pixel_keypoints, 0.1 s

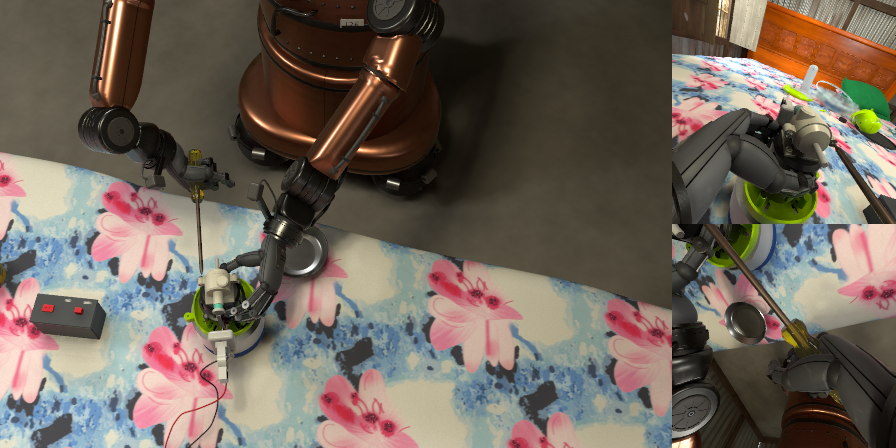R -170 -78 1282, 97 -1 23, -20 47 86, 0, tips 25 44 97, 17 34 55, 5 33 55, -8 28 50. L -171 108 1217, -87 47 14, -37 -83 42, 56, tips 12 -3 104, 18 -72 105, 3 -72 105, -11 -76 102. Camera 1273, 1 -45 -89

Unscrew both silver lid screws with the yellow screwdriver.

R321425501396421502395431501t500501500i500502494m500502494r500504498 L456549500383577498395627503t501467495i499520497m500511498r500505500
